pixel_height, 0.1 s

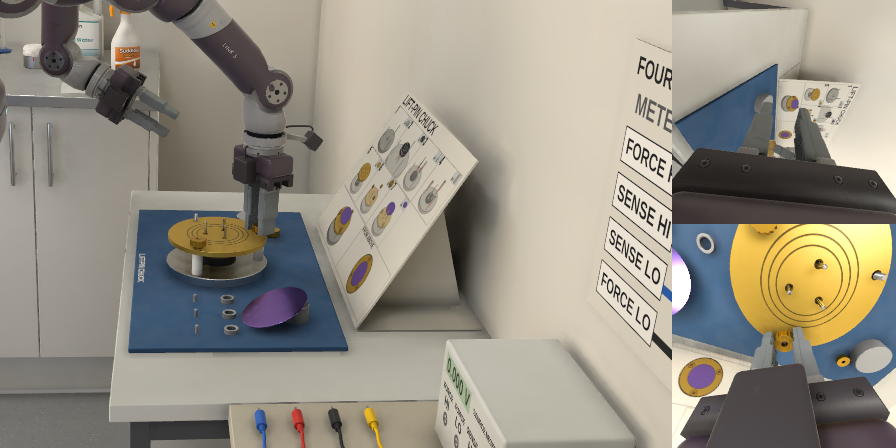R -79 556 1461, 0 100 0, -67 0 74, 23. L -276 481 1757, 89 45 -8, 45 -89 -3, 30. Base. Camera 642, 3 35 94, 100 -8 0

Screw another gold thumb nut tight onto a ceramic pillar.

R259223086500475500511 L166121161 B500500500
